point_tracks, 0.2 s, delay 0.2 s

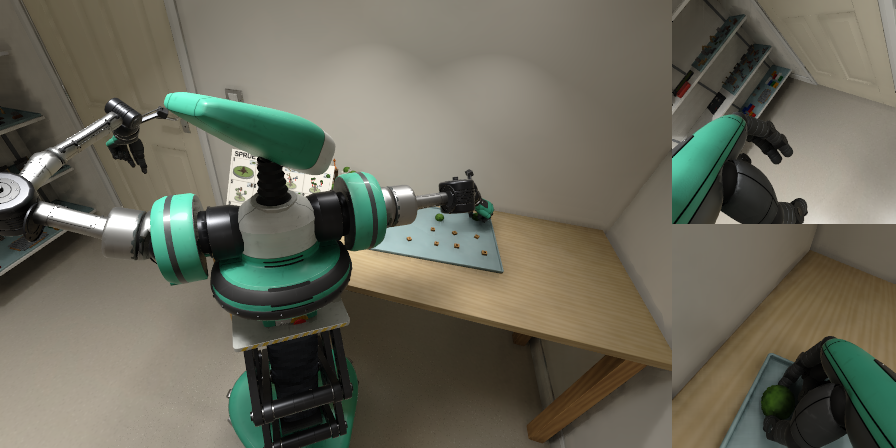R 604 -34 1351, 5 49 87, 98 16 -14, 18, tips 15 23 124, 16 68 125, 7 44 68, -10 40 60, -21 40 55. L -615 -182 987, -4 77 63, 75 44 -50, 45, tips 15 -16 124, 24 -76 125, 6 -77 125, -10 -40 66, -21 -39 59. Base. Camera 835, 3 -77 -63
0: (486.7, 199.7, 1.246)
1: (471.6, 214.5, 1.354)
2: (480.8, 215.8, 1.348)
3: (0.015, 0.023, 0.124)
4: (0.016, 0.068, 0.125)
5: (0.007, 0.044, 0.068)
6: (-0.010, 0.040, 0.060)
7: (-0.021, 0.040, 0.055)
10: (123.5, 127.7, 0.911)
11: (143.1, 168.4, 0.971)
12: (133.9, 161.1, 1.003)
13: (0.015, -0.016, 0.124)
14: (0.024, -0.076, 0.125)
15: (0.006, -0.077, 0.125)
16: (-0.010, -0.040, 0.066)
17: (-0.021, -0.039, 0.059)
base: (0.000, 0.000, 0.000)

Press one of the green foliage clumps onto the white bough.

0: (487.6, 196.6, 1.238)
1: (474.2, 212.0, 1.344)
2: (479.8, 212.8, 1.341)
3: (0.016, 0.033, 0.122)
4: (0.017, 0.059, 0.123)
5: (0.007, 0.044, 0.064)
6: (-0.010, 0.041, 0.058)
7: (-0.021, 0.041, 0.052)
10: (123.5, 127.7, 0.912)
11: (143.1, 168.4, 0.971)
12: (133.8, 161.1, 1.004)
